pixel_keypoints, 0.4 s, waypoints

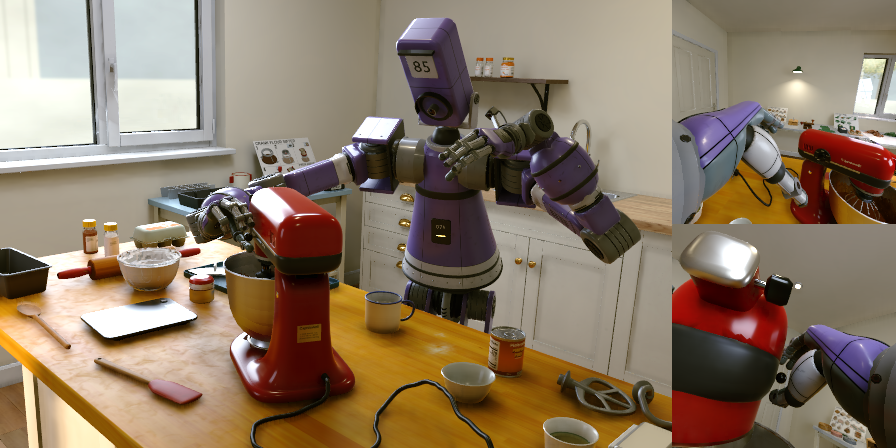R -171 22 1284, 53 54 -65, 0 -77 -64, 42, tips 15 18 125, 23 75 125, 6 75 125, -10 41 66. L 219 -110 1298, -78 62 4, 23 23 95, 96, tips 15 12 123, 21 -106 124, 4 -106 125, -13 -107 122. Base. Camera 587, 3 -97 -23

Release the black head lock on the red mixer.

R385467500412529496409501504t500508500i500492500m500492500r500500500 L660357500 B500500500
